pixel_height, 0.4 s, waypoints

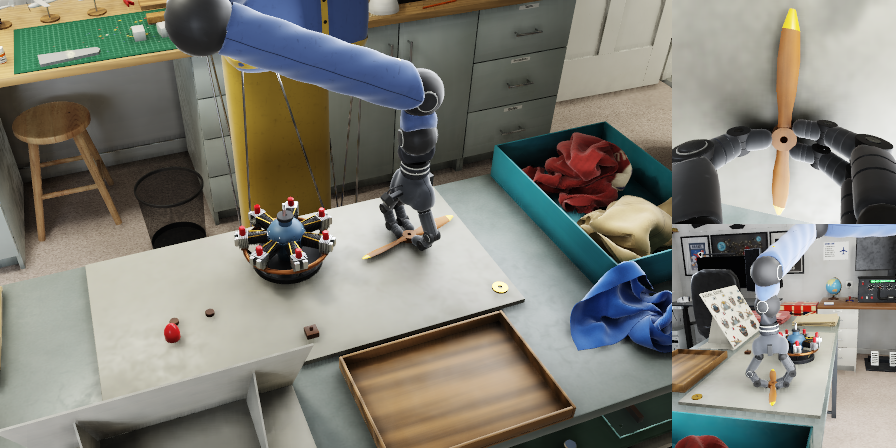R 148 999 1213, -1 100 1, -57 -2 82, 21, tips 0 -25 158, 15 19 160, -15 17 160. Base. Camera 1014, -1 62 78, 100 1 0

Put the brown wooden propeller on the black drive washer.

R408232028500499500483t500508497i500494497m500495497 B500501500
